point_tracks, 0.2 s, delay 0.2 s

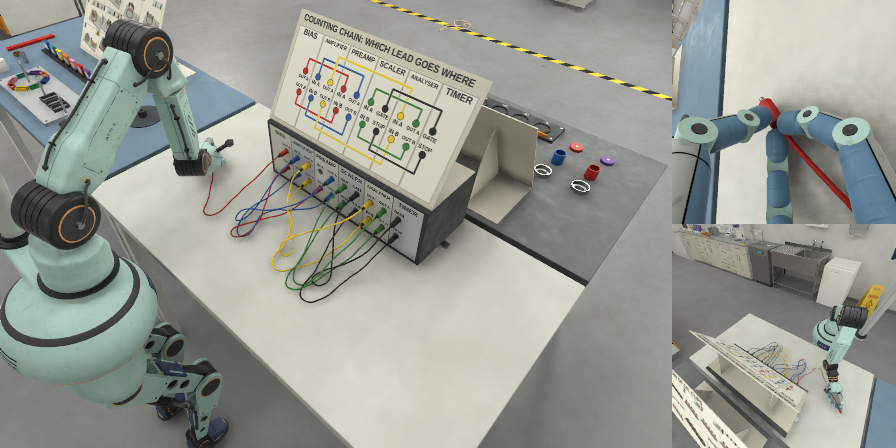R -395 -223 1476, -2 -23 97, 1 97 23, 8, tips 0 -20 147, 8 -2 141, -8 -2 141. Base. Camera 925, 0 -69 -72
0: (203.2, 157.6, 1.360)
1: (212.6, 149.8, 1.473)
2: (213.3, 158.7, 1.480)
3: (0.000, -0.020, 0.147)
4: (0.008, -0.002, 0.141)
5: (-0.008, -0.002, 0.141)
base: (0.000, 0.000, 0.000)

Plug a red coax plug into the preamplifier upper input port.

0: (203.2, 157.6, 1.360)
1: (212.6, 149.7, 1.473)
2: (213.3, 158.8, 1.480)
4: (-0.008, -0.003, 0.132)
5: (0.008, -0.004, 0.131)
